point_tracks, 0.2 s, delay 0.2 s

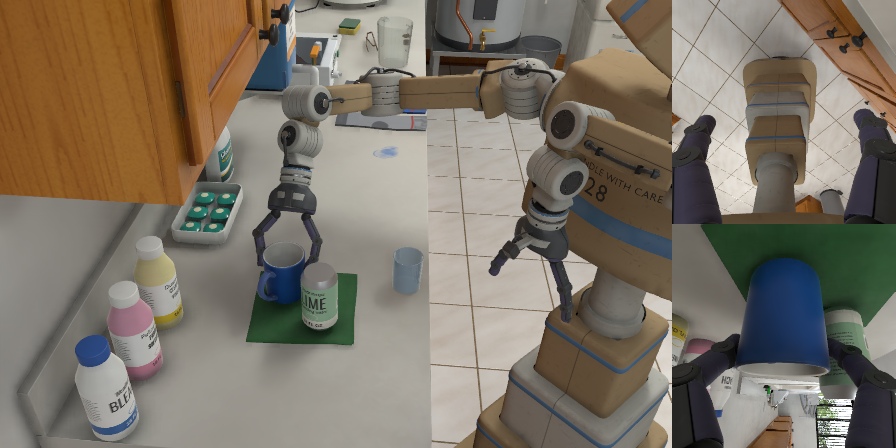R -97 72 1219, -12 99 -5, 98 11 -16, 71, tips 0 -45 146, 0 43 146. L 327 113 1087, 0 81 59, -63 -46 63, 126, tips 0 75 146, 0 -74 147. Camera 1777, 0 -81 -59
0: (291.9, 198.2, 1.225)
1: (260.8, 257.9, 1.226)
2: (307.2, 263.7, 1.212)
3: (0.000, -0.045, 0.146)
4: (0.000, 0.043, 0.146)
10: (541.4, 233.2, 1.017)
11: (494.4, 268.2, 1.133)
12: (565.1, 313.4, 1.041)
13: (0.000, 0.075, 0.146)
14: (0.000, -0.074, 0.147)

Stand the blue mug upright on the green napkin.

0: (292.2, 200.2, 1.228)
1: (264.8, 260.1, 1.228)
2: (303.6, 265.1, 1.216)
3: (0.000, -0.025, 0.144)
4: (0.000, 0.013, 0.140)
10: (541.5, 233.2, 1.016)
11: (494.4, 268.2, 1.133)
12: (565.1, 313.5, 1.041)
